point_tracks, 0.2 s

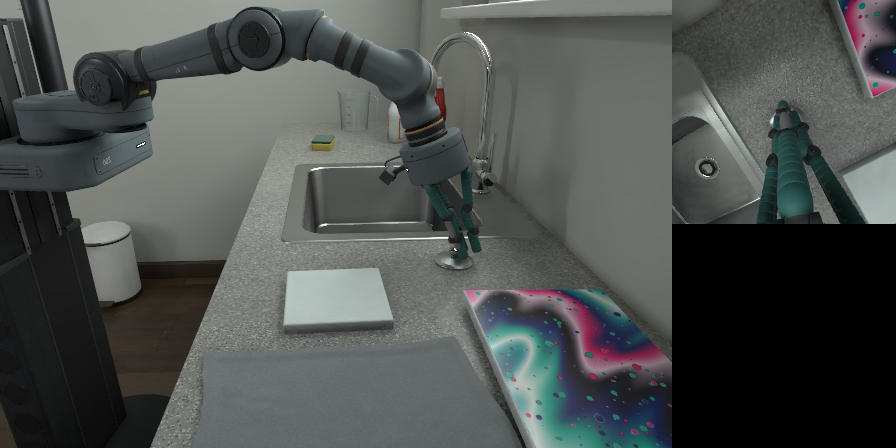R 223 39 815, 38 88 28, 24 20 -95, 14. Base. Camera 1300, -2 -92 -39
0: (443.0, 182.5, 0.782)
1: (460.7, 243.7, 0.831)
2: (470.7, 248.6, 0.799)
base: (0.000, 0.000, 0.000)

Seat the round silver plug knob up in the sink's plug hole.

0: (438.5, 181.8, 0.782)
1: (453.3, 243.6, 0.834)
2: (462.9, 248.9, 0.801)
